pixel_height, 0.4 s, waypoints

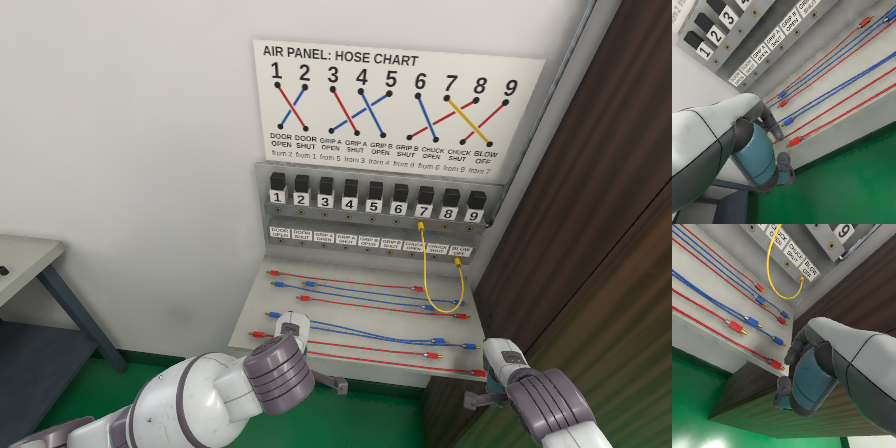R 370 677 313, 18 98 7, 22 -11 97, 12, tips 24 35 133, 26 81 135, 9 54 92. L -72 660 353, -15 98 11, -2 11 -99, 12, tips 24 -35 133, 26 -81 135, 8 -55 93. Base. Camera 708, 3 63 78, 100 -4 0

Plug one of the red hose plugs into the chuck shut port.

R489379030500500500499t500500499i500499500m500500499 L289353031500497501500t500500500i500500500m500500499 B500500500
